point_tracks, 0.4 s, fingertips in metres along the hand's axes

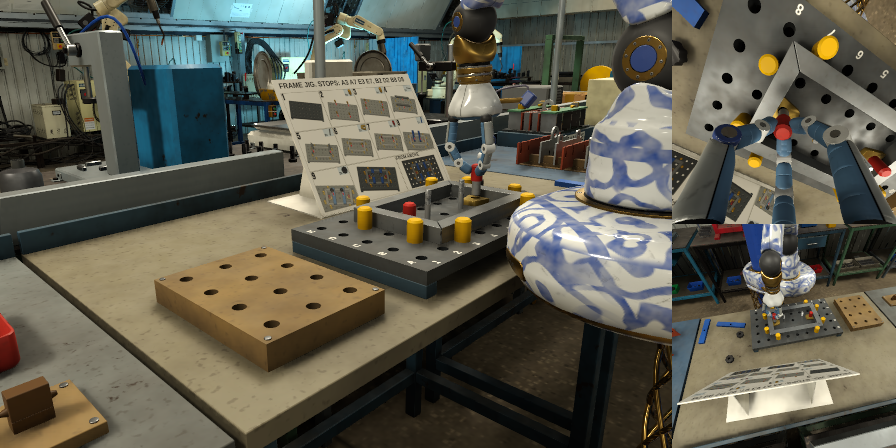R 256 -105 970, 9 95 29, -71 26 -65, 14, tips 0 -17 147, 13 8 146, -11 6 145. Base. Camera 298, -2 -96 -29
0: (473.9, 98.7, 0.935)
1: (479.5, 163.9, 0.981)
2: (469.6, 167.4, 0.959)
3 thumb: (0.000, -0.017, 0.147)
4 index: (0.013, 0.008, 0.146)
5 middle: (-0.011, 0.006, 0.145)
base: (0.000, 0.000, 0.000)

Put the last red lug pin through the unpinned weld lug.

0: (473.8, 100.7, 0.937)
1: (477.5, 166.4, 0.978)
2: (471.5, 168.6, 0.964)
3 thumb: (0.001, 0.008, 0.132)
4 index: (-0.010, -0.014, 0.126)
5 middle: (0.002, -0.007, 0.136)
